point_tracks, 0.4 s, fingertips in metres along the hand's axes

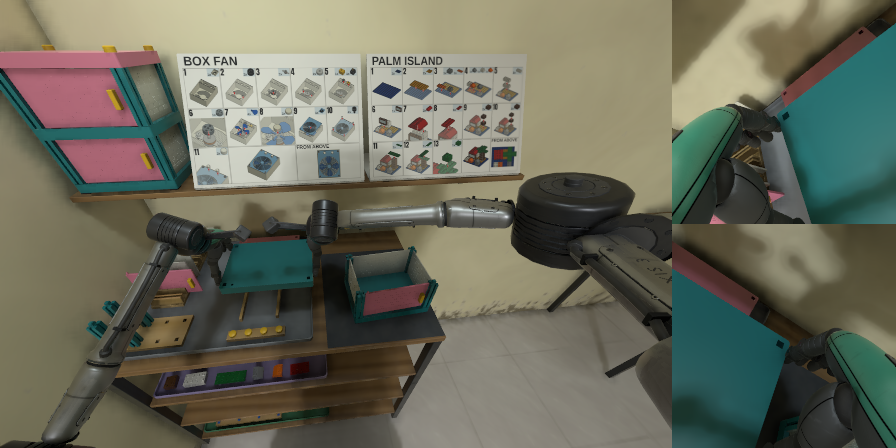R -55 85 621, -7 79 61, -6 -61 79, 95, tips 15 -8 123, 21 98 126, 4 106 125, -12 107 121, -28 103 103. L -292 103 597, -8 79 61, 17 61 -77, 96, tips 15 7 123, 22 -108 124, 4 -106 125, -13 -107 122, -28 -104 102. Base. Head -6 36. Camera 1423, 0 -79 -61
0: (315.3, 218.9, 0.549)
1: (314.4, 271.3, 0.576)
2: (314.9, 240.3, 0.667)
3 thumb: (0.015, -0.008, 0.123)
4 index: (0.021, 0.098, 0.126)
5 middle: (0.004, 0.106, 0.125)
6 ring: (-0.012, 0.107, 0.121)
7 little: (-0.028, 0.103, 0.103)
10: (210.9, 226.4, 0.524)
11: (217.1, 280.8, 0.552)
12: (226.6, 247.2, 0.642)
13 thumb: (0.015, 0.007, 0.123)
14 index: (0.022, -0.108, 0.124)
15 middle: (0.004, -0.106, 0.125)
16 ring: (-0.013, -0.107, 0.122)
17 little: (-0.028, -0.104, 0.102)
base: (0.000, 0.000, 0.000)
head: (-0.106, 0.629)

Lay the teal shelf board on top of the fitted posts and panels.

0: (345.2, 217.5, 0.552)
1: (343.2, 269.8, 0.579)
2: (338.8, 239.1, 0.670)
3 thumb: (0.017, -0.011, 0.124)
4 index: (0.024, 0.099, 0.126)
5 middle: (0.004, 0.106, 0.126)
7 little: (-0.028, 0.104, 0.102)
10: (240.6, 225.9, 0.524)
11: (245.7, 280.3, 0.552)
12: (250.8, 246.9, 0.641)
13 thumb: (0.018, 0.011, 0.123)
14 index: (0.024, -0.109, 0.123)
